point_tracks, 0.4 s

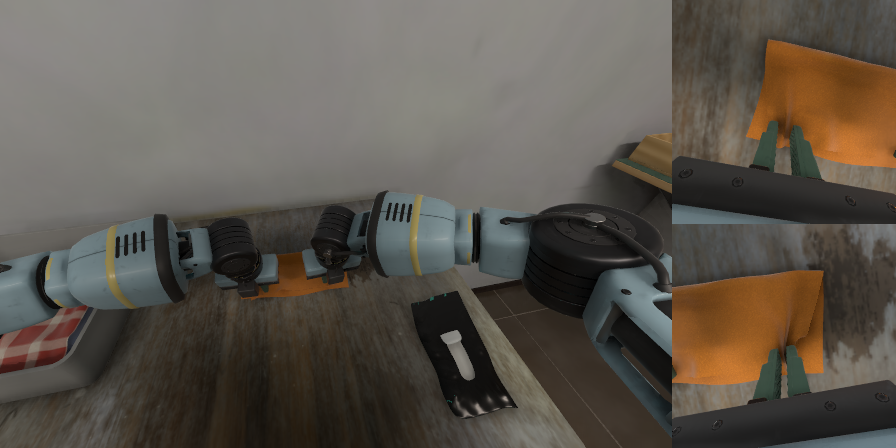R -17 125 611, -8 53 84, 97 -17 20, 8. L -175 145 589, -4 52 85, 99 -10 11, 16. Base. Head 0 40. Camera 1268, 0 -76 -64
0: (331.0, 254.1, 0.510)
1: (321.8, 277.1, 0.609)
2: (333.4, 274.6, 0.614)
10: (244.9, 266.4, 0.487)
11: (266.4, 285.5, 0.591)
12: (250.2, 287.4, 0.587)
base: (0.000, 0.000, 0.000)
head: (0.000, 0.700)

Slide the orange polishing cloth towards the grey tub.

0: (332.7, 254.7, 0.511)
1: (322.0, 277.9, 0.609)
2: (336.1, 274.9, 0.616)
10: (243.7, 266.6, 0.488)
11: (264.7, 286.2, 0.591)
12: (249.7, 287.9, 0.588)
head: (0.002, 0.701)
